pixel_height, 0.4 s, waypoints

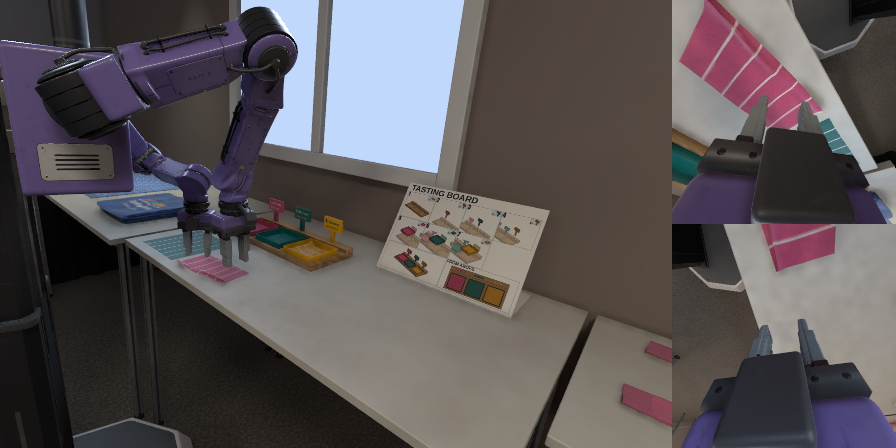R -226 376 876, 3 100 3, 64 -4 77, 39. L -373 423 1022, 0 100 0, -100 0 0, 44. Base. Camera 473, 2 29 96, 100 -8 0

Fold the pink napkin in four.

R239258102498502502504 L205251052500539500500 B500500500
